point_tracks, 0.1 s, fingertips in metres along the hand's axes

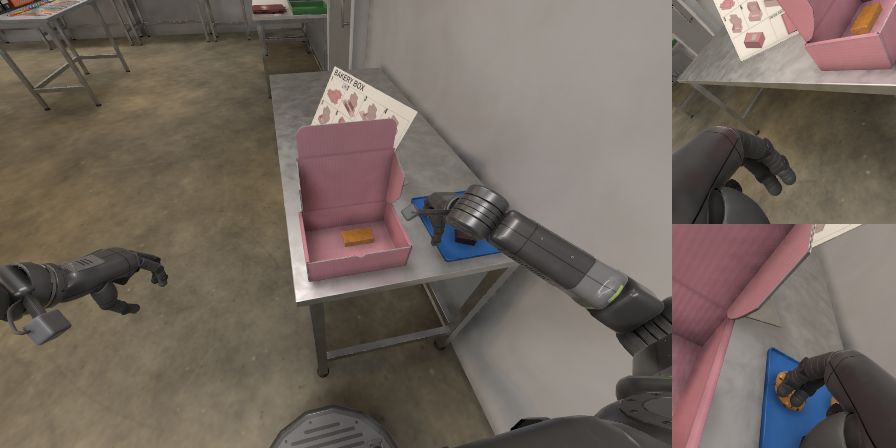R 234 6 661, 7 57 82, 6 -82 57, 69, tips 15 5 124, 23 89 125, 6 89 126, -10 41 66, -21 39 60. L -346 125 490, 3 61 79, -39 73 -56, 41, tips 15 -19 125, 24 -75 125, 6 -75 126, -10 -40 66, -21 -40 59. Base. Head -12 46. Camera 1401, 1 -67 -74
0: (443.8, 193.0, 0.562)
1: (433.6, 241.1, 0.635)
2: (428.6, 210.8, 0.686)
3 thumb: (0.015, 0.005, 0.124)
4 index: (0.023, 0.089, 0.125)
5 middle: (0.006, 0.089, 0.126)
6 ring: (-0.010, 0.041, 0.066)
7 little: (-0.021, 0.039, 0.060)
10: (96.2, 258.4, 0.396)
11: (130.6, 307.5, 0.473)
12: (157.1, 278.0, 0.507)
13 thumb: (0.015, -0.019, 0.125)
14 index: (0.024, -0.075, 0.125)
15 middle: (0.006, -0.075, 0.126)
16 ring: (-0.010, -0.040, 0.066)
17 little: (-0.021, -0.040, 0.059)
base: (0.000, 0.000, 0.000)
head: (-0.210, 0.804)

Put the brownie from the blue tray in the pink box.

0: (469.2, 189.6, 0.588)
1: (454.2, 236.1, 0.661)
2: (451.0, 207.4, 0.711)
3 thumb: (0.015, 0.004, 0.124)
6 ring: (-0.010, 0.041, 0.065)
10: (96.2, 258.3, 0.396)
11: (130.5, 307.6, 0.473)
12: (157.1, 278.0, 0.507)
14 index: (0.024, -0.075, 0.126)
17 little: (-0.022, -0.040, 0.059)
